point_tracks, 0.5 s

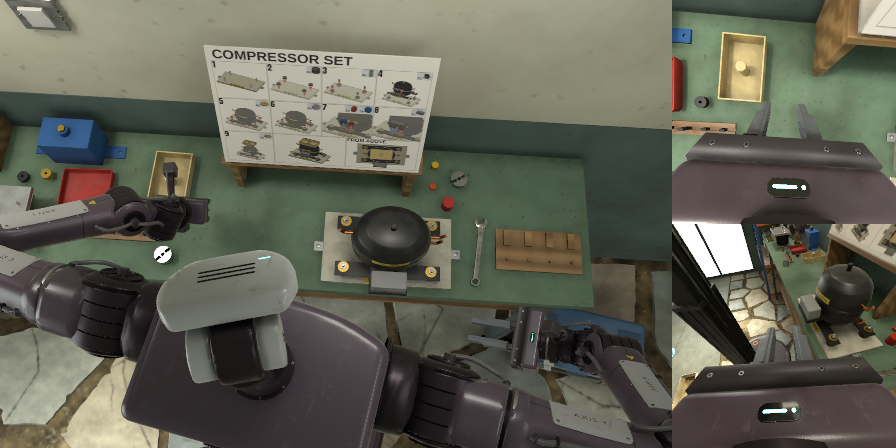R 273 206 1143, -89 -9 45, 25 -92 31, 24. L -315 -48 1304, 4 -19 98, 100 8 -3, 38. Base. Camera 1339, 0 -32 -95
0: (540.4, 340.7, 1.088)
1: (473.7, 340.5, 1.136)
2: (477.8, 318.4, 1.150)
10: (175.8, 210.4, 1.186)
11: (205.4, 202.5, 1.303)
12: (179.4, 200.4, 1.305)
base: (0.000, 0.000, 0.000)

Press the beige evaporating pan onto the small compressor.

0: (540.4, 340.6, 1.088)
1: (473.6, 340.3, 1.136)
2: (477.7, 318.3, 1.150)
10: (153.1, 172.9, 1.239)
11: (183.0, 179.7, 1.358)
12: (158.1, 177.7, 1.360)
